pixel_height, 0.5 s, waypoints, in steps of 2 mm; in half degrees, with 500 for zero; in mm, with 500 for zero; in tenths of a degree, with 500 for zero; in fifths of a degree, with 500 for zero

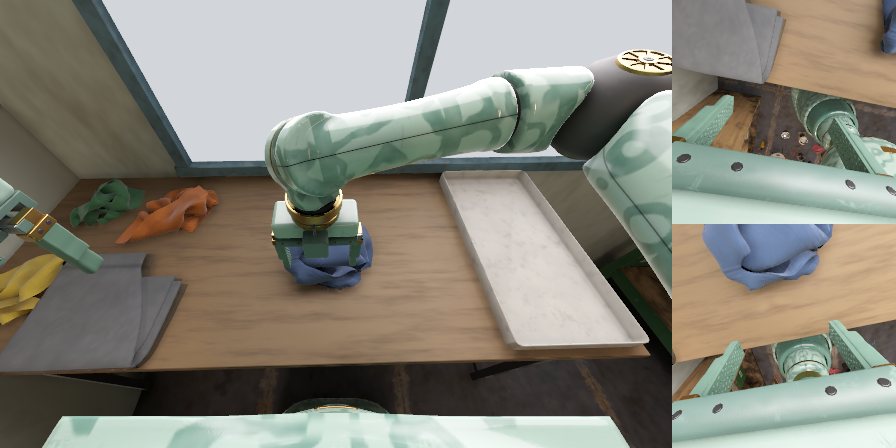R -27 366 212, 0 100 0, 100 0 3, 99. L -350 257 144, 0 100 0, 100 0 0, 110. Base. Head 0 52. Camera 1369, 0 79 62, 100 0 0

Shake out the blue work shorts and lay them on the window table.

R341249480500470500482 L036260556 B500500500
